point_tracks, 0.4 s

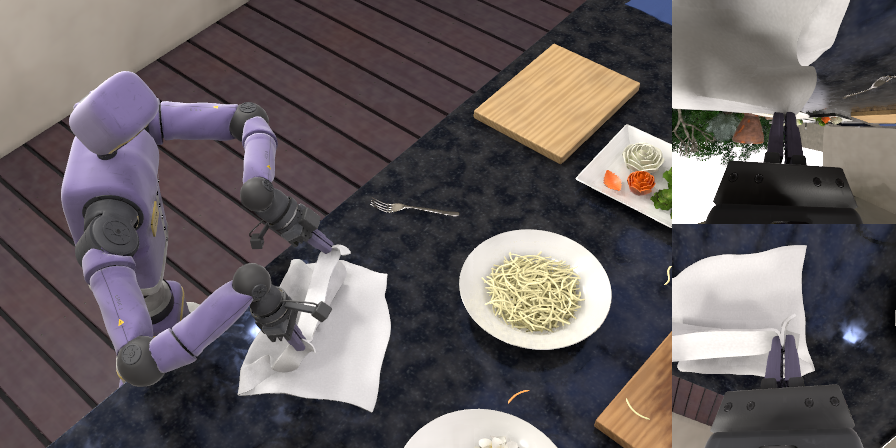R -66 212 1561, 41 64 64, -19 75 -63, 2. L -21 42 1703, 71 55 44, 18 -75 64, 2. Camera 1440, -6 -65 -75
0: (267.1, 301.9, 1.484)
1: (299.4, 335.9, 1.568)
2: (296.8, 346.3, 1.554)
10: (279.2, 210.5, 1.650)
11: (325.4, 240.2, 1.710)
12: (323.3, 248.8, 1.696)

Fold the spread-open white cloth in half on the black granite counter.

0: (240.4, 273.6, 1.443)
1: (271.3, 311.1, 1.529)
2: (268.7, 320.4, 1.517)
10: (258.5, 180.4, 1.604)
11: (300.5, 214.7, 1.675)
12: (297.9, 224.1, 1.660)
